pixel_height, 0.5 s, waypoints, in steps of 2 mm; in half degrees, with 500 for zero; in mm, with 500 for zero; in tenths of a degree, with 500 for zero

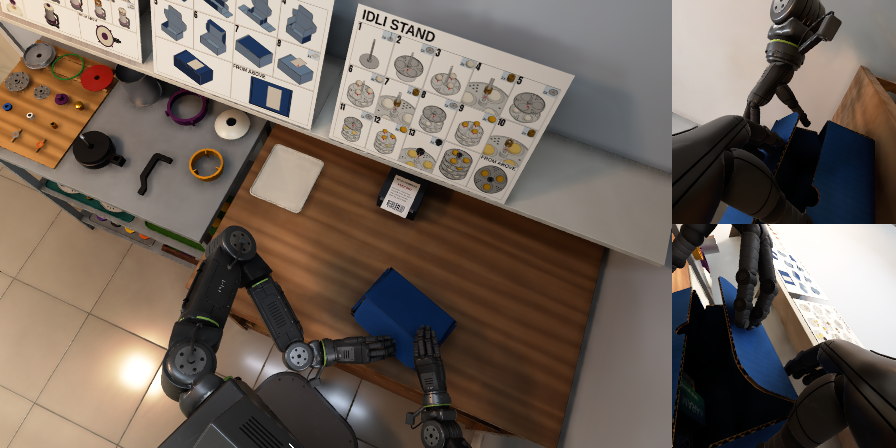R 219 1186 144, 25 59 77, -45 -64 63, 81, tips 13 -10 103, 18 79 106, 3 90 105, -11 90 102, -23 87 86. L 97 1220 146, 64 68 36, -77 59 24, 81, tips 13 10 103, 18 -90 104, 4 -90 105, -11 -90 102, -23 -88 86. Base. Camera 2122, 0 93 36, 100 0 0

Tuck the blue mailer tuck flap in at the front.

R437331485460491505494t500507501i500503499m500493500r500493500l500497502 L374346451t500500500i500501500m499501501r500501500l499500500 B500500500
